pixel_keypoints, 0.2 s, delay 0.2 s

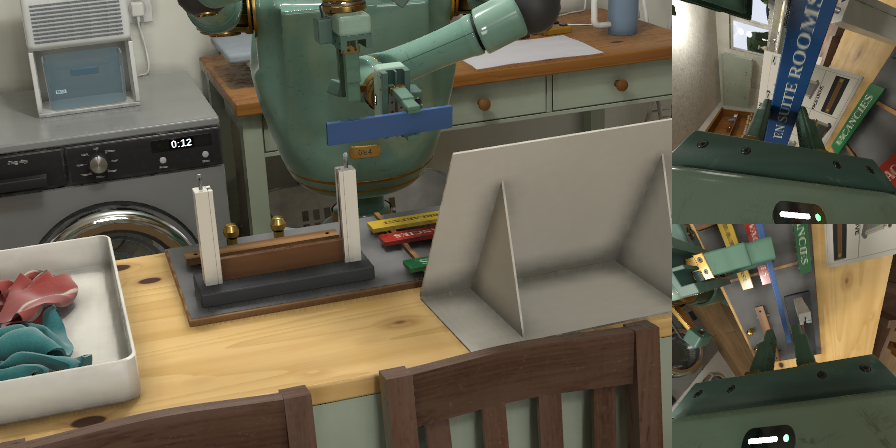R 21 -198 1669, 7 93 35, 26 32 -91, 24. L 116 -157 1715, 27 43 -86, 4 89 46, 35. Camera 1550, -7 -93 -35

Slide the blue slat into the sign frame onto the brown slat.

R507180500 L534315497557351488557332499
